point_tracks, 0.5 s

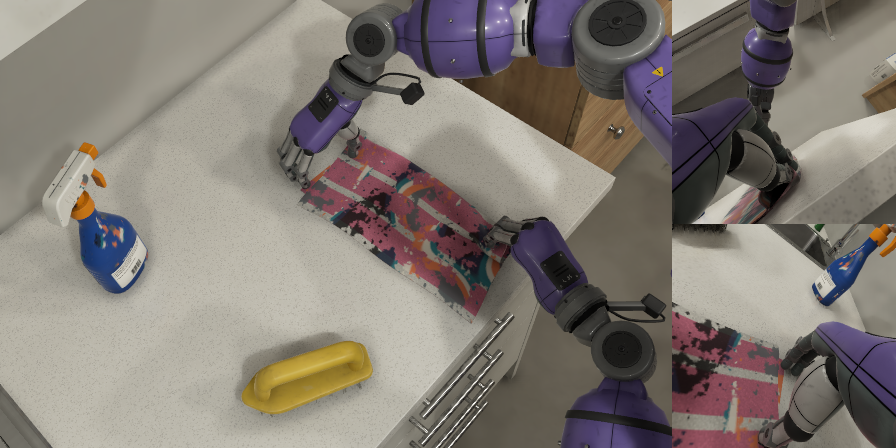R -12 -87 1070, 7 48 88, -84 50 -20, 70, tips 15 4 124, 21 89 125, 4 89 125, -13 90 122. L 230 13 973, -35 -21 91, 41 84 35, 0, tips 14 -42 124, 21 -49 125, 3 -48 126, -12 -47 122. Camera 883, -9 -51 -85
0: (319.4, 114.6, 0.965)
1: (352.4, 149.4, 1.079)
2: (300.6, 178.8, 1.061)
3: (0.015, 0.004, 0.124)
4: (0.021, 0.089, 0.125)
5: (0.004, 0.089, 0.125)
6: (-0.013, 0.090, 0.122)
10: (564.4, 254.9, 0.864)
11: (509.3, 238.6, 0.977)
12: (504.5, 226.1, 0.969)
13: (0.014, -0.042, 0.124)
14: (0.021, -0.049, 0.125)
15: (0.003, -0.048, 0.126)
16: (-0.012, -0.047, 0.122)

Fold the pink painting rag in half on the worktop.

0: (324.0, 112.3, 0.971)
1: (363.1, 141.9, 1.088)
2: (299.2, 181.4, 1.064)
3: (0.015, -0.009, 0.124)
4: (0.022, 0.104, 0.125)
5: (0.004, 0.098, 0.125)
6: (-0.013, 0.098, 0.122)
10: (564.0, 254.7, 0.864)
11: (509.0, 238.5, 0.977)
12: (504.2, 226.0, 0.970)
13: (0.021, -0.082, 0.100)
14: (0.018, -0.024, 0.111)
15: (0.006, -0.034, 0.118)
